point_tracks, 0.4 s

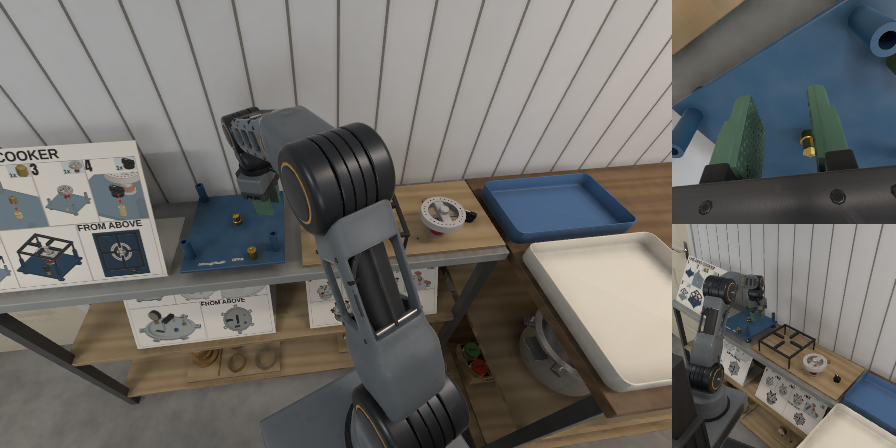R -157 -48 724, 7 69 72, -24 71 -66, 34. Base. Head -27 47. Camera 1407, 0 -68 -73
0: (254.0, 159.0, 0.638)
1: (271.6, 194.9, 0.742)
2: (262.8, 210.4, 0.706)
base: (0.000, 0.000, 0.000)
head: (-0.471, 0.819)

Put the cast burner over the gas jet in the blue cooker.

0: (298.7, 161.7, 0.624)
1: (308.9, 195.6, 0.731)
2: (313.0, 211.5, 0.696)
